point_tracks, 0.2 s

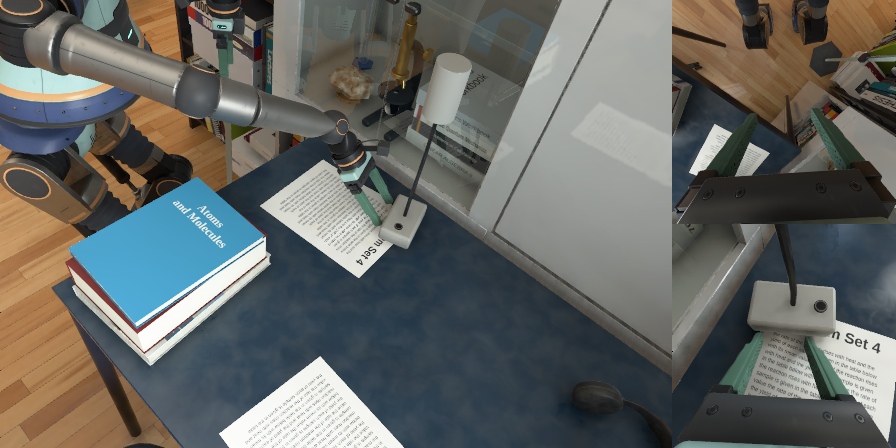R 102 -32 1213, 48 71 52, -40 70 -59, 60. L -242 -342 1215, -11 65 75, -2 -76 65, 80. Camera 1647, 11 -65 -75
0: (356.4, 167.2, 1.151)
1: (387.4, 196.4, 1.237)
2: (374.8, 221.1, 1.190)
10: (223.4, 18.8, 1.124)
11: (228.4, 56.3, 1.247)
12: (223.5, 82.4, 1.182)

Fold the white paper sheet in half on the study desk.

0: (357.8, 168.1, 1.153)
1: (388.7, 197.2, 1.238)
2: (376.1, 221.9, 1.191)
10: (223.5, 18.8, 1.124)
11: (228.5, 56.4, 1.247)
12: (223.5, 82.4, 1.182)
